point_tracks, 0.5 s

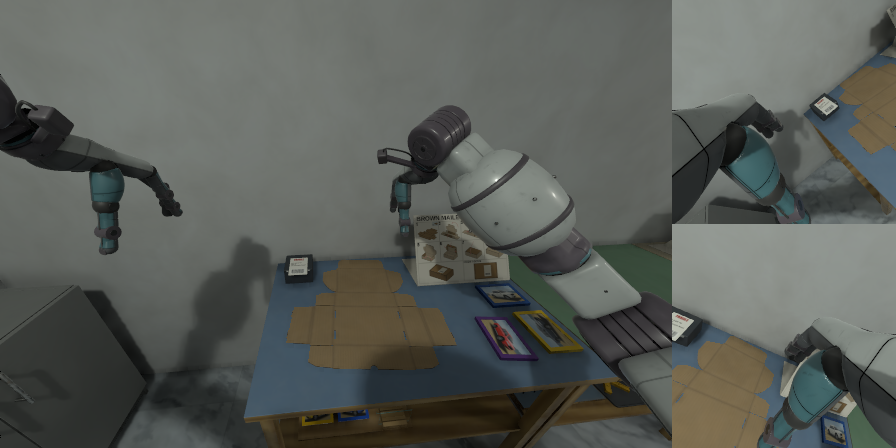R 177 -18 618, 0 89 46, 9 -46 88, 119, tips 21 -14 152, 30 130 154, 6 130 155. L -364 0 426, 0 89 46, -9 46 -89, 119, tips 21 14 152, 30 -130 154, 6 -130 154. Base. Head 5 27. Camera 677, 0 -89 -46
0: (405.3, 173.4, 0.563)
1: (403.7, 228.6, 0.557)
2: (395.2, 206.5, 0.680)
3: (0.021, -0.014, 0.152)
4: (0.030, 0.130, 0.154)
5: (0.006, 0.130, 0.155)
10: (115.6, 158.6, 0.371)
11: (108.2, 242.4, 0.365)
12: (170.9, 208.3, 0.488)
13: (0.021, 0.014, 0.152)
14: (0.030, -0.130, 0.154)
15: (0.006, -0.130, 0.154)
base: (0.000, 0.000, 0.000)
head: (0.086, 0.479)

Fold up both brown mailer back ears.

0: (405.0, 173.4, 0.563)
1: (403.4, 228.6, 0.556)
2: (394.9, 206.5, 0.679)
10: (115.3, 158.5, 0.372)
11: (107.8, 242.3, 0.365)
12: (170.6, 208.3, 0.488)
base: (0.034, -0.041, 0.074)
